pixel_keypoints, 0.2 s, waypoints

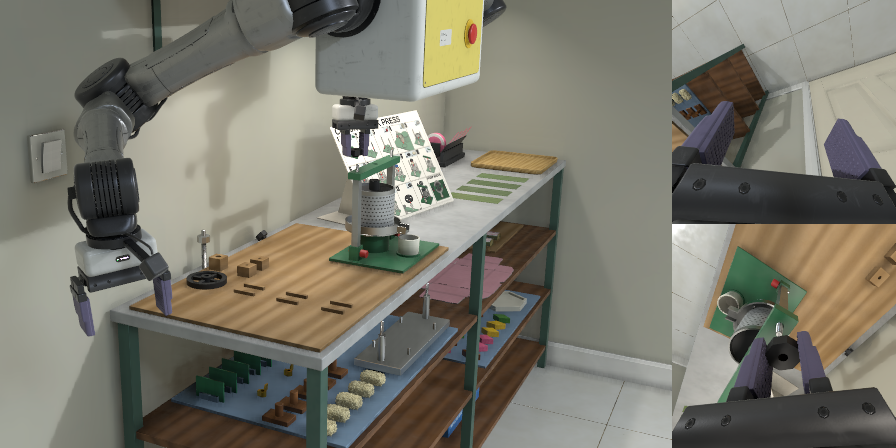R 43 -168 1975, 0 98 21, -97 6 -26, 29. L -281 118 1157, 6 94 34, -86 21 -46, 94. Base. Camera 668, 2 -96 -28

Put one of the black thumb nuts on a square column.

R520315500528393500512394500 L278504500 B500500500
